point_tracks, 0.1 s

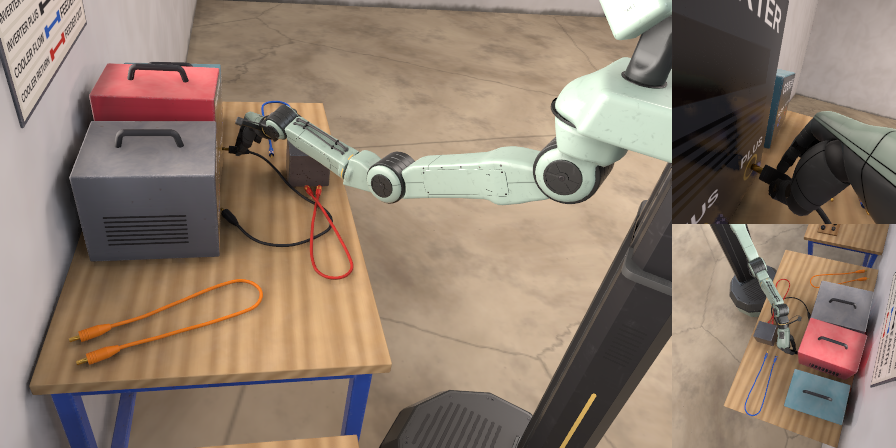R -285 -229 1655, -53 58 62, -9 -77 63, 5, tips 21 37 148, 22 69 149, 8 54 76, -14 52 68. Base. Camera 1725, 8 -79 -61
0: (256.5, 117.4, 1.580)
1: (238.7, 148.5, 1.647)
2: (238.8, 142.7, 1.663)
3: (0.021, 0.037, 0.148)
4: (0.022, 0.069, 0.149)
5: (0.008, 0.054, 0.076)
6: (-0.014, 0.052, 0.068)
base: (0.000, 0.000, 0.000)

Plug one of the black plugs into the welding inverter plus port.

0: (255.1, 117.3, 1.581)
1: (237.3, 147.9, 1.649)
2: (237.4, 143.3, 1.662)
3: (0.024, 0.075, 0.132)
4: (0.029, 0.035, 0.131)
